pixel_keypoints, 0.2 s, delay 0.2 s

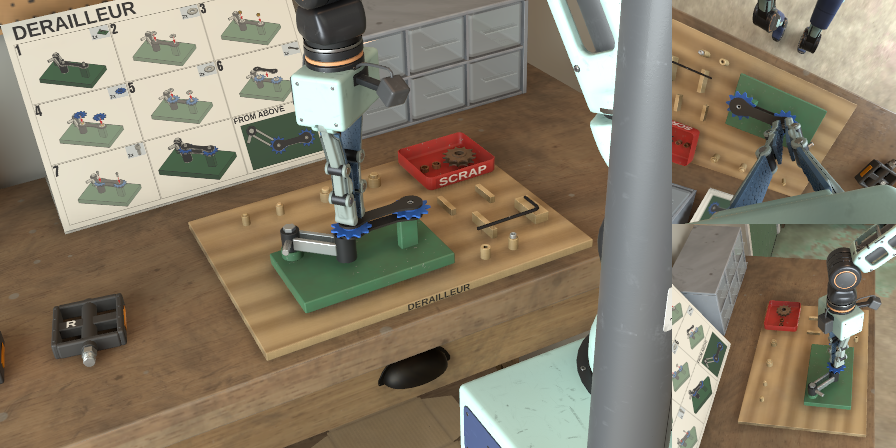R 16 -22 1083, 9 84 54, -46 51 -72, 6. Base. Camera 1555, -9 -84 -53

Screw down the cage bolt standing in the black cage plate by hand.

R503333499507458506517482492 B500500500
